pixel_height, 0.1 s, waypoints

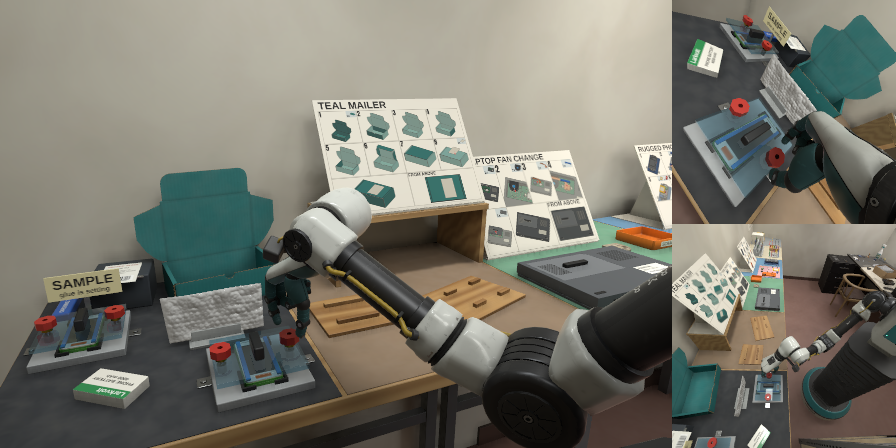R -84 349 650, -1 100 0, -71 -1 71, 27, tips 15 18 124, 15 76 126, 6 44 73, -10 41 63, -22 40 57. Base. Camera 427, 0 27 96, 100 1 0

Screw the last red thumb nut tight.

R290309113500500500501t500500500i500500500m500500500r500500501l500500502 B500500500
